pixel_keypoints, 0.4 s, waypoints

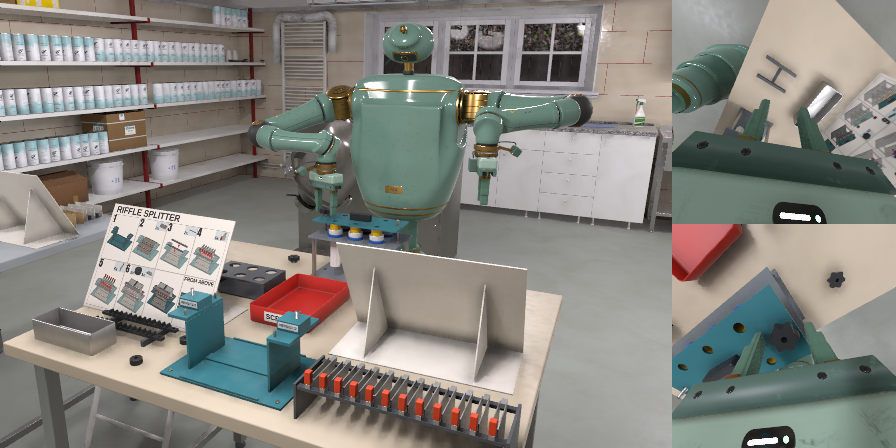R -32 -45 1828, 0 96 26, -68 -19 70, 55. L 411 -71 1603, -1 96 28, -11 27 -96, 40. Base. Camera 663, 1 -96 -27

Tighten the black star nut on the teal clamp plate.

R489422500500479508478476492 L648397500646464500643457500 B500500500
